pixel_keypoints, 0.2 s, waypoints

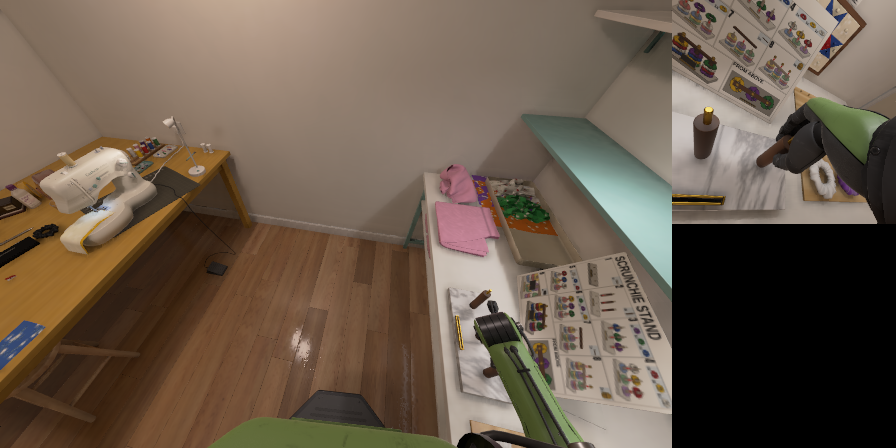R 450 392 606, 1 67 74, 87 37 -34, 18, tips 15 30 124, 23 63 126, 6 62 125, -10 42 59. Base. Head 5 48. Camera 1582, 0 -67 -74

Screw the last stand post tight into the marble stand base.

R693699498659711495669718503t503508498i499495498m500500500r500500500 B500500500 E500501
